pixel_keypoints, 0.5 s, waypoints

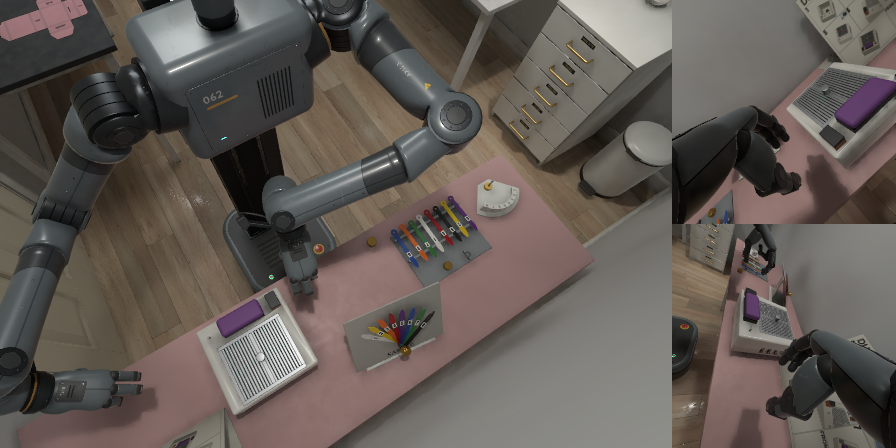R -440 318 767, -2 38 92, 100 3 1, 52, tips 17 12 124, 27 81 125, 6 81 125, -13 40 66. L -92 118 891, -3 39 92, -36 -86 35, 50, tips 17 -14 123, 27 -80 125, 6 -80 125, -13 -40 67. Base. Camera 1043, 3 -38 -92

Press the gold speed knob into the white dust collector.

R247734500262733500301735500t500500500i500500500m500500500r500500500 L532477562523486556531528553t500500500i500499500m500500500r500500501 B500500500
